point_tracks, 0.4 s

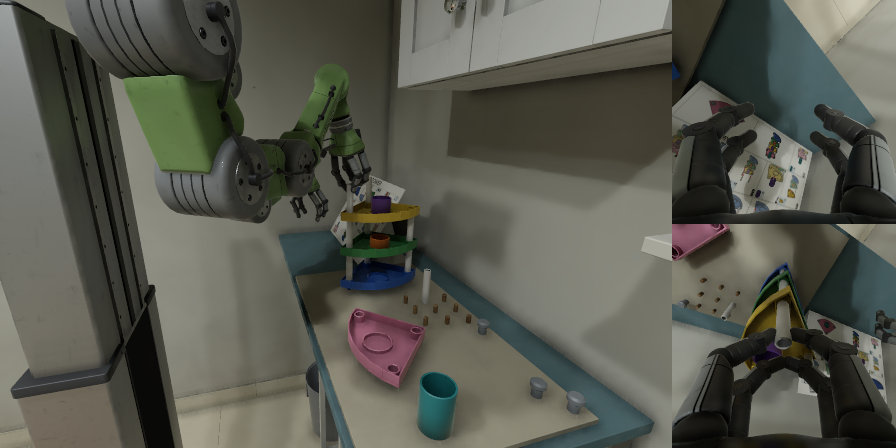R 50 -104 883, 24 85 47, -65 -22 73, 10, tips 18 -13 145, 18 13 145, -18 5 144, -18 -4 143. L -89 -35 1171, 12 88 45, -84 -16 53, 66, tips 18 41 147, 18 -41 147, -18 -41 147, -18 41 147. Base. Camera 478, 0 -96 -29
0: (343.5, 140.4, 0.826)
1: (357.5, 184.7, 0.872)
2: (349.9, 183.2, 0.894)
3: (0.018, -0.013, 0.145)
4: (0.018, 0.013, 0.145)
5: (-0.018, 0.005, 0.144)
6: (-0.018, -0.004, 0.143)
10: (304.3, 181.0, 1.117)
11: (300.3, 211.3, 1.194)
12: (319.7, 214.7, 1.149)
13: (0.018, 0.041, 0.147)
14: (0.018, -0.041, 0.147)
15: (-0.018, -0.041, 0.147)
16: (-0.018, 0.041, 0.147)
base: (0.000, 0.000, 0.000)

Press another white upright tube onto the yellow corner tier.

0: (343.6, 140.2, 0.826)
1: (357.7, 184.5, 0.871)
2: (349.8, 182.9, 0.894)
3: (0.018, -0.014, 0.145)
4: (0.018, 0.014, 0.145)
5: (-0.018, 0.006, 0.144)
6: (-0.018, -0.006, 0.144)
10: (304.3, 181.1, 1.117)
11: (300.3, 211.3, 1.194)
12: (319.7, 214.7, 1.148)
13: (0.019, 0.041, 0.147)
